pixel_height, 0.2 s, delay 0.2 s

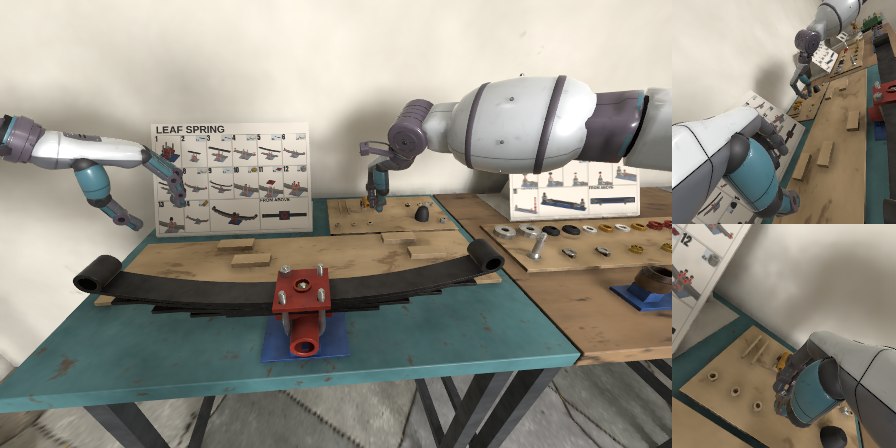R 118 324 651, 0 100 0, -13 0 99, 4, tips 22 44 152, 34 68 154, 9 69 154. L -335 224 426, 19 97 18, -69 26 -68, 57, tips 21 -19 153, 30 -97 155, 6 -96 155. Base. Head -4 31. Camera 394, 0 52 86, 100 0 0

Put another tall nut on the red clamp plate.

R377202071500498500496t501506498i499497499m500498499 L155208169500500500499t500500500i500500500m500500500 B500500500
